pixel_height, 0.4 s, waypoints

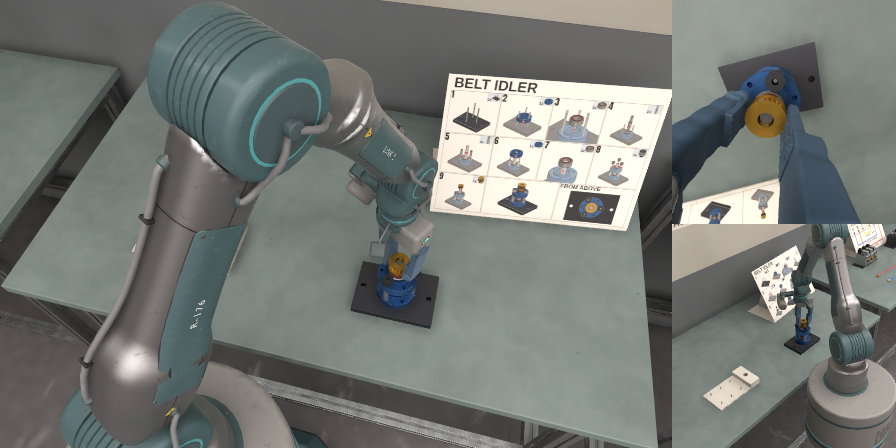R 77 808 466, 0 100 0, -71 0 71, 35. Base. Camera 938, -3 83 56, 100 3 0

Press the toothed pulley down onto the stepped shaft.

R391256132500500500515 B500500500
